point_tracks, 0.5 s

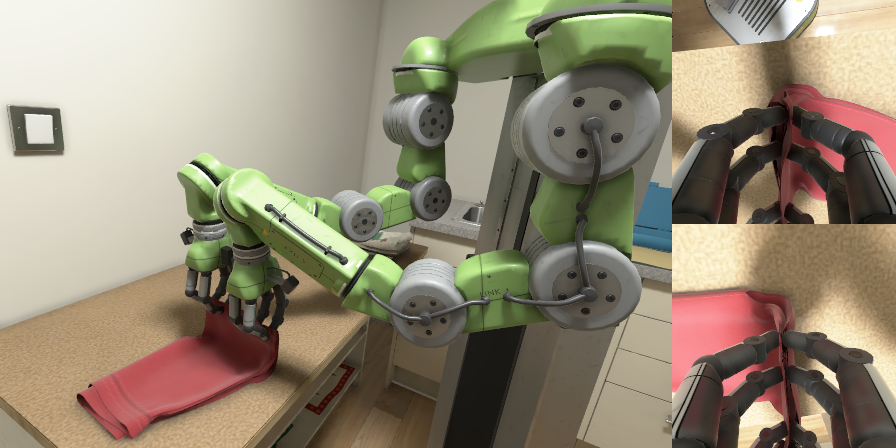R -237 159 706, -4 94 35, 56 -27 78, 0, tips 18 -9 145, 18 7 143, -18 8 144, -18 -7 143. L -136 189 646, 1 91 42, -56 35 -75, 0, tips 19 9 145, 18 -6 143, -18 -6 144, -18 6 144. Base. Camera 466, 10 -96 -28
0: (211.3, 248.0, 0.664)
1: (211.9, 305.0, 0.698)
2: (220.2, 300.5, 0.713)
3: (0.018, -0.009, 0.145)
4: (0.018, 0.007, 0.143)
5: (-0.018, 0.008, 0.144)
6: (-0.018, -0.007, 0.143)
10: (253.6, 270.7, 0.595)
11: (256.8, 329.7, 0.638)
12: (264.7, 323.4, 0.653)
13: (0.019, 0.009, 0.145)
14: (0.018, -0.006, 0.143)
15: (-0.018, -0.006, 0.144)
16: (-0.018, 0.006, 0.144)
base: (0.000, 0.000, 0.000)

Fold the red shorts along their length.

0: (183.2, 251.0, 0.616)
1: (190.5, 309.6, 0.659)
2: (199.7, 304.1, 0.673)
3: (0.018, 0.008, 0.135)
4: (0.018, -0.017, 0.130)
5: (-0.018, -0.017, 0.130)
6: (-0.018, 0.017, 0.129)
10: (223.4, 277.3, 0.545)
11: (234.6, 336.9, 0.597)
12: (243.6, 329.3, 0.611)
13: (0.019, -0.010, 0.135)
14: (0.018, 0.018, 0.130)
15: (-0.018, 0.019, 0.129)
16: (-0.018, -0.019, 0.130)
